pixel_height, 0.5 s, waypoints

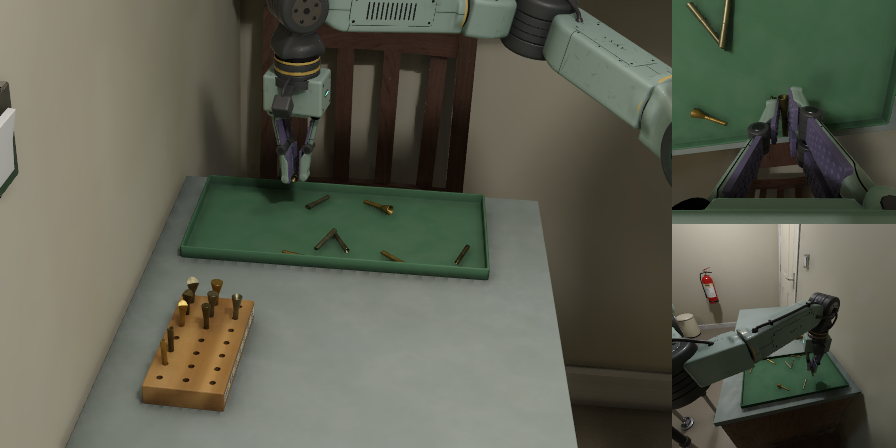R -29 713 1447, 2 100 2, -97 1 25, 8. Base. Camera 790, 2 49 87, 100 -4 0

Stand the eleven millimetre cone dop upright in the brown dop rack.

R294161089499458499492 B500500500
